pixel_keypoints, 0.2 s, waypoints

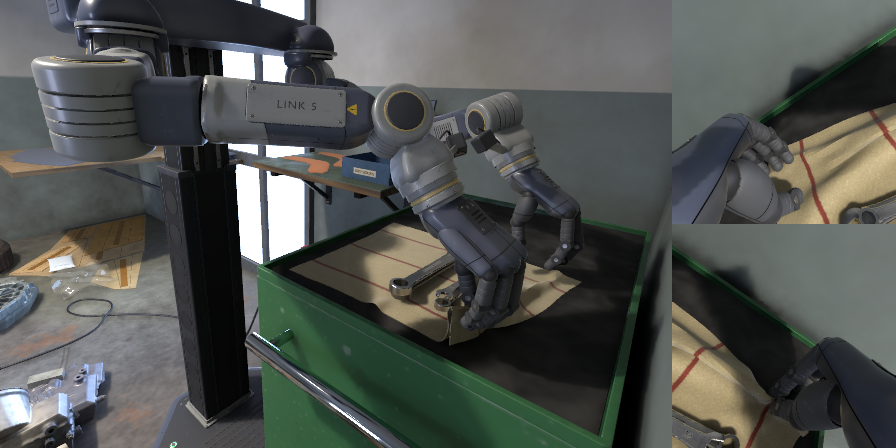R 168 101 431, 3 92 40, 75 24 -62, 0, tips 14 40 125, 23 51 126, 4 50 125, -13 47 121, -28 49 109. L 317 51 579, -8 96 27, -75 -24 62, 27, tips 15 -26 124, 21 -68 126, 4 -68 125, -13 -68 121, -28 -70 110. Base. Camera 1233, 3 -94 -34

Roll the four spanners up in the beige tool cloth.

R656486500t502523491i497486495m501495498r500500500l500500500 L719436498683542501718556496t499501500i499500500m500500500r500500500l500499500 B500500500
